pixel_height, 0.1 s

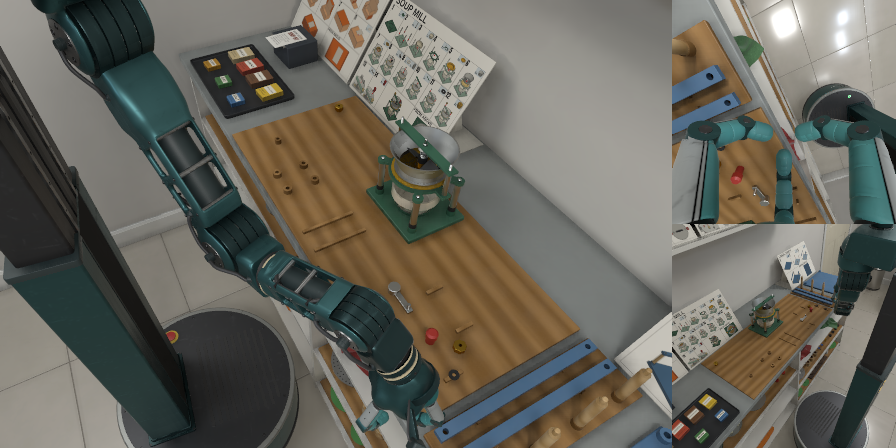R 95 766 272, -2 100 -1, -90 -1 43, 28, tips 0 -23 137, 19 11 136, -19 11 136. Base. Camera 864, 0 76 65, 100 0 0

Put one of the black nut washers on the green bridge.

R413393082501490498501t500500500i500500501m500500501 B500500500
